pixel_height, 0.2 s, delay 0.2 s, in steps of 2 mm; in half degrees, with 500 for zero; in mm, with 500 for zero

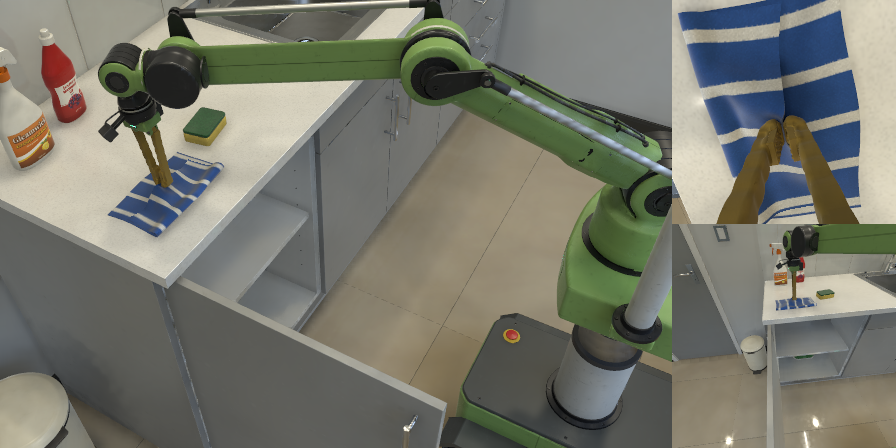R -372 974 1083, 9 99 -5, -87 10 49, 1. Camera 1925, -1 72 70, 100 1 0

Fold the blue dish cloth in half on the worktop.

R149176469505500509499
